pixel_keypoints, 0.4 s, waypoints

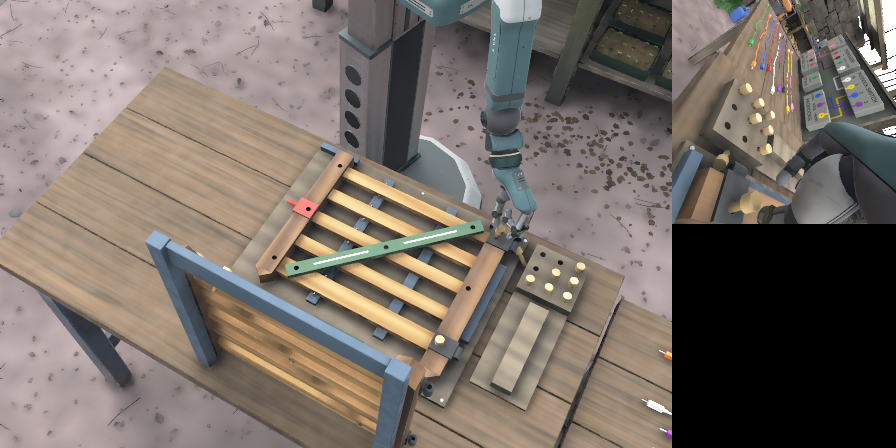R 351 8 1512, -25 74 62, 57 64 -52, 15, tips 15 26 125, 15 68 125, 6 43 74. Base. Camera 1397, 0 -53 -85

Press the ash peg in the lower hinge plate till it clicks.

R686448488662499497669514498t500500500i500500500m500500500 B500500500
